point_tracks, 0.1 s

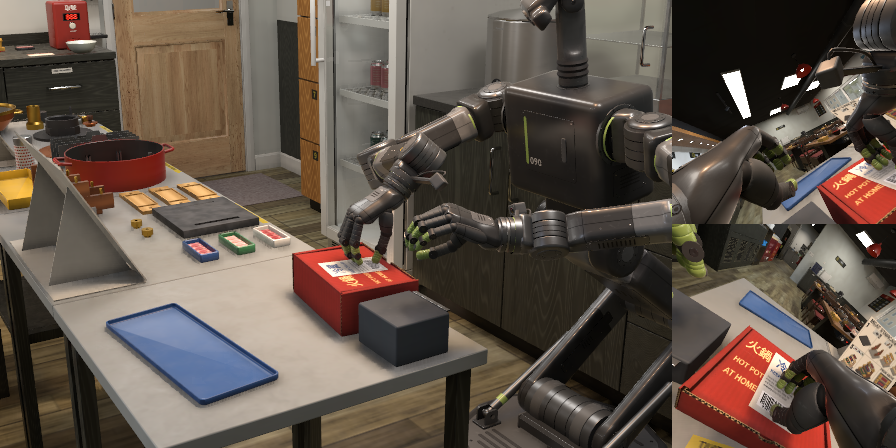R 59 63 1678, -10 96 27, -91 3 -42, 23, tips 15 27 125, 21 65 126, 4 65 125, -13 65 121, -27 67 109. L 141 39 1512, -81 52 26, 58 72 37, 21, tips 15 -29 124, 21 -65 125, 4 -65 125, -13 -65 121, -28 -67 109. Base. Camera 1443, -1 -95 -31
0: (372.3, 195.4, 1.646)
1: (375.5, 255.5, 1.687)
2: (355.6, 256.4, 1.669)
3: (0.015, 0.027, 0.125)
4: (0.021, 0.065, 0.126)
5: (0.004, 0.065, 0.125)
6: (-0.013, 0.065, 0.121)
7: (-0.027, 0.067, 0.109)
10: (475.8, 208.9, 1.481)
11: (422.9, 253.6, 1.520)
12: (410.0, 236.9, 1.505)
13: (0.015, -0.029, 0.124)
14: (0.021, -0.065, 0.125)
15: (0.004, -0.065, 0.125)
16: (-0.013, -0.065, 0.121)
17: (-0.028, -0.067, 0.109)
base: (0.000, 0.000, 0.000)

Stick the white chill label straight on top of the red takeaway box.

0: (372.0, 186.0, 1.639)
1: (381.1, 246.2, 1.686)
2: (349.3, 247.6, 1.658)
3: (0.015, 0.008, 0.125)
4: (0.021, 0.077, 0.126)
5: (0.004, 0.076, 0.125)
6: (-0.013, 0.077, 0.121)
7: (-0.027, 0.079, 0.109)
10: (475.7, 209.0, 1.481)
11: (425.7, 257.7, 1.524)
12: (406.8, 233.1, 1.501)
13: (0.015, -0.017, 0.124)
14: (0.021, -0.077, 0.125)
15: (0.004, -0.077, 0.125)
16: (-0.013, -0.077, 0.121)
17: (-0.028, -0.079, 0.109)
